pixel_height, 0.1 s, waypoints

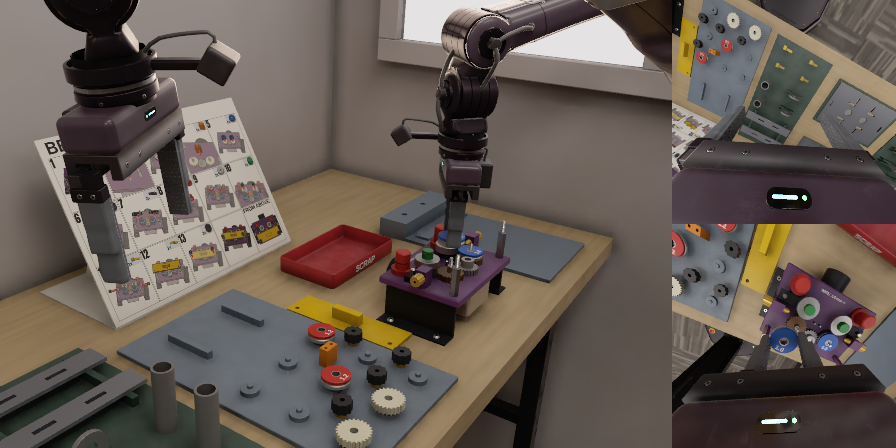R 186 394 944, 0 100 0, 6 0 100, 39. L -153 237 550, 11 99 9, -22 11 -97, 110. Base. Camera 541, 1 38 93, 100 -3 0

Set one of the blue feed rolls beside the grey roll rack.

R436267143500532500494 L147231304 B500500500
